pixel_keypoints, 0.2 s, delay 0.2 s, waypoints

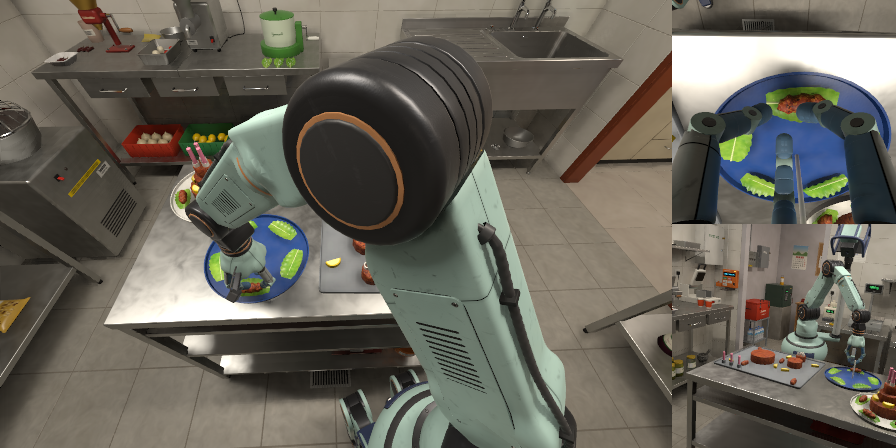R -193 134 627, 0 62 78, -89 -36 28, 29, tips 0 -21 146, 19 11 146, -20 12 146. Base. Head -20 52. Camera 1497, 0 -62 -78

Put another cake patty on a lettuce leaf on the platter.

R450531485467579487449566487t500499500i500500500m500500500 B500500500 E499500
